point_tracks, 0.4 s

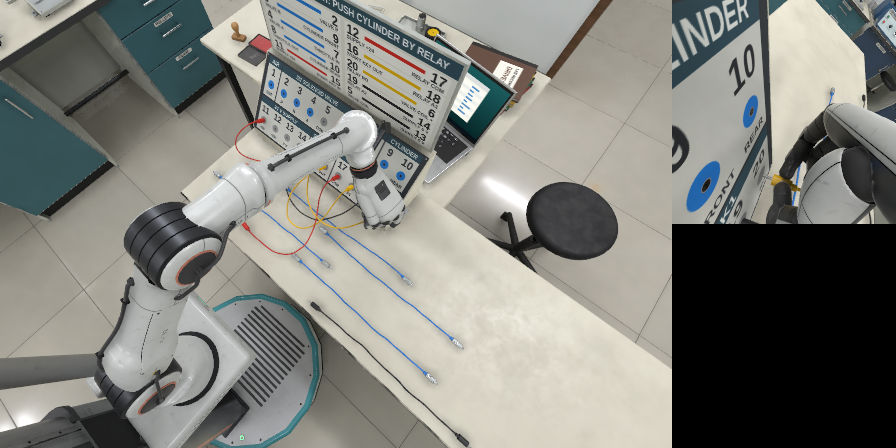R 113 -25 879, -12 34 93, 68 71 -17, 0, tips 25 52 155, 26 79 157, 10 63 89, -15 62 79, -31 59 72. Base. Camera 892, -5 -35 -93
0: (385.5, 196.9, 0.767)
1: (371.5, 211.8, 0.881)
2: (376.4, 216.7, 0.878)
3: (0.025, 0.052, 0.155)
4: (0.026, 0.079, 0.157)
5: (0.010, 0.063, 0.089)
6: (-0.015, 0.062, 0.079)
7: (-0.031, 0.059, 0.072)
base: (0.000, 0.000, 0.000)

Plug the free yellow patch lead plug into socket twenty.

0: (385.9, 196.2, 0.770)
1: (371.9, 211.1, 0.883)
2: (376.7, 216.0, 0.880)
3: (0.027, 0.064, 0.149)
4: (0.028, 0.068, 0.152)
5: (0.009, 0.063, 0.089)
